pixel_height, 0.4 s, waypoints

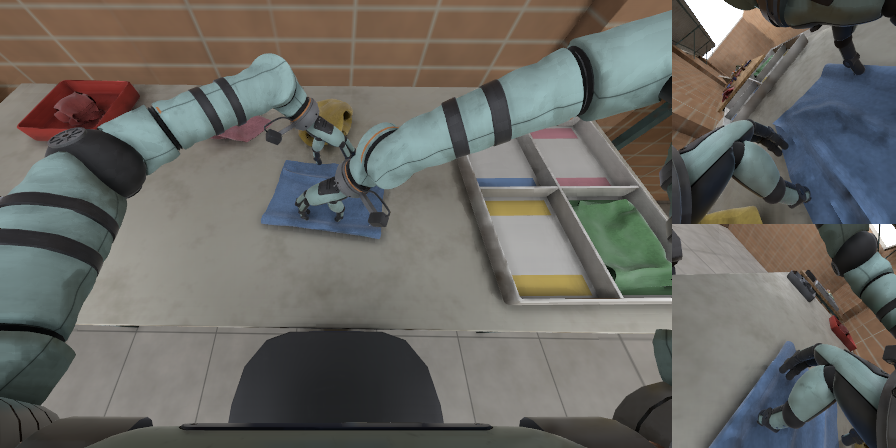R -30 416 233, -4 100 0, -99 -4 11, 52, tips 12 7 104, 18 71 105, 3 72 105. L -8 418 384, 4 100 -1, -99 4 12, 53, tips 12 -6 105, 18 -72 105, 3 -72 105. Base. Head 0 49. Camera 449, 0 89 46, 100 0 0

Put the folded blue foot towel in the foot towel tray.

R320219017500500500499t500500500i500500500m500500500 L332166014500500500501t500500500i500500500 B500500500
